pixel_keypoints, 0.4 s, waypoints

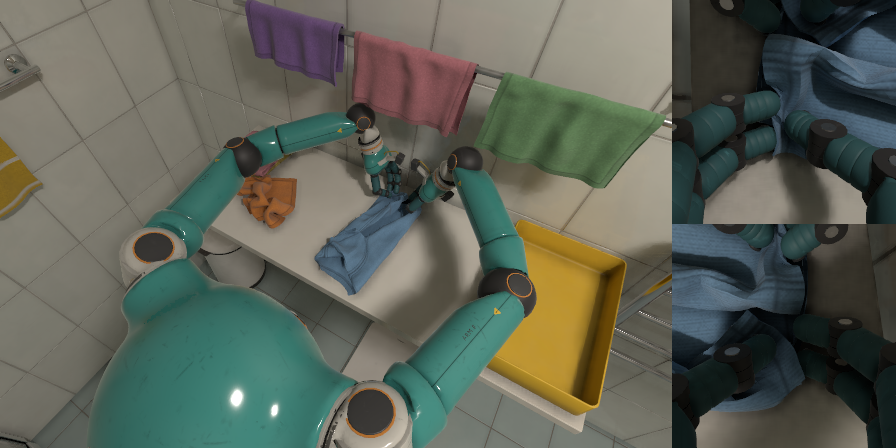R 208 -57 1030, -30 31 90, 62 -66 43, 9, tips 0 -13 143, 12 13 145, -12 13 145. L 150 -89 1058, 39 70 59, -57 69 -44, 2, tips 0 9 143, 12 -10 144, -12 -10 145. Base. Camera 1667, -2 -61 -79

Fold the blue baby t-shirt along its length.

R598442499572472501576465497t500504500i500497500m500496500 L538401498551455500554450496t500499499i500502500m500501500
